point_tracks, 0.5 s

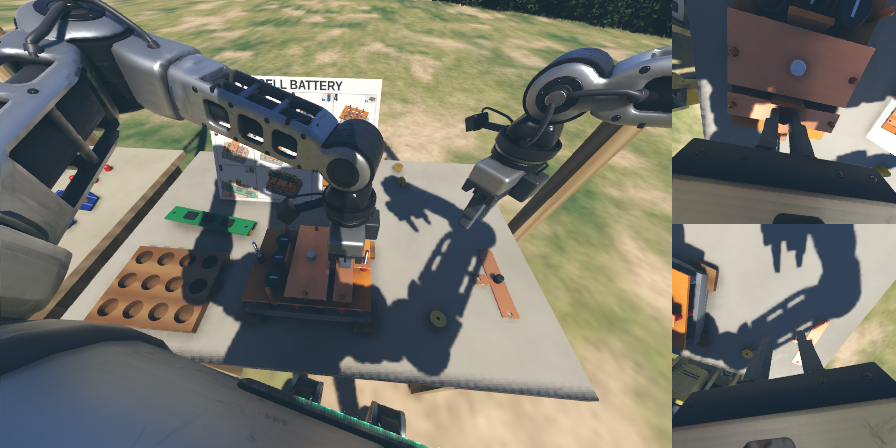R 248 -15 402, 0 64 77, 84 -42 35, 34. L 18 59 406, 0 64 77, 9 -77 63, 15. Base. Head 16 50. Camera 446, 0 -64 -77
0: (514.3, 157.1, 0.310)
1: (463.3, 221.2, 0.393)
2: (482.2, 208.9, 0.412)
10: (347.5, 210.3, 0.313)
11: (345.4, 247.4, 0.417)
12: (344.1, 264.0, 0.395)
base: (0.000, 0.000, 0.000)
head: (0.288, 0.879)

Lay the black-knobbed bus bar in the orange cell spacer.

0: (539.7, 180.3, 0.314)
1: (480.2, 241.7, 0.392)
2: (492.2, 219.4, 0.427)
10: (346.3, 202.5, 0.303)
11: (344.5, 239.9, 0.410)
12: (342.9, 262.4, 0.380)
head: (0.287, 0.878)
